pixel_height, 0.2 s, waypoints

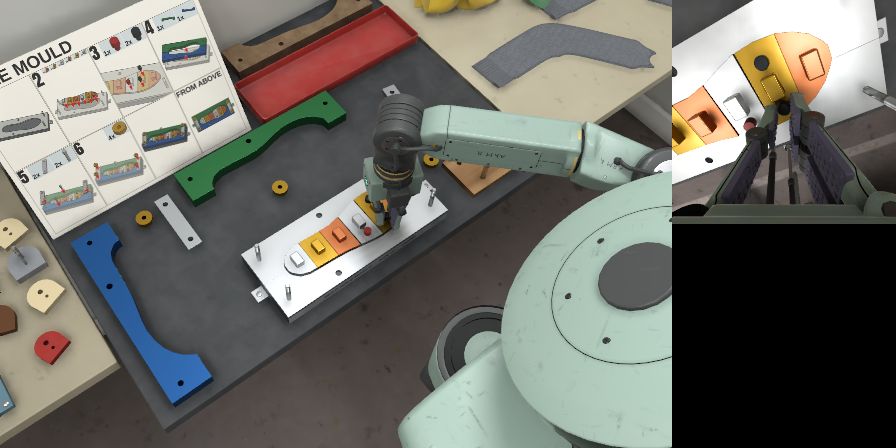R 105 978 582, 1 100 0, 98 -1 21, 12. Base. Camera 1038, 1 87 50, 100 -2 0

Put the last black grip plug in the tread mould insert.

R386214059500500500488 B500500500
